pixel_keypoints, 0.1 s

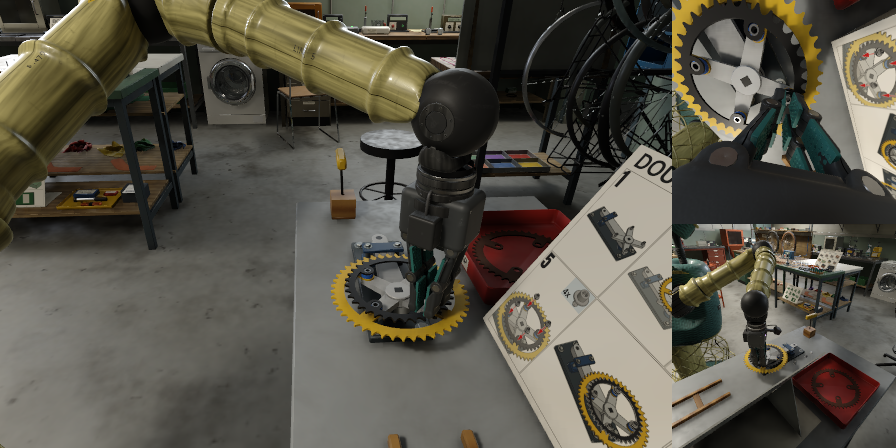R 120 89 554, 0 87 49, 78 30 -54, 8. Base. Camera 1312, 0 -87 -48

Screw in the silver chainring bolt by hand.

R601477509583594509596609505 B500500500
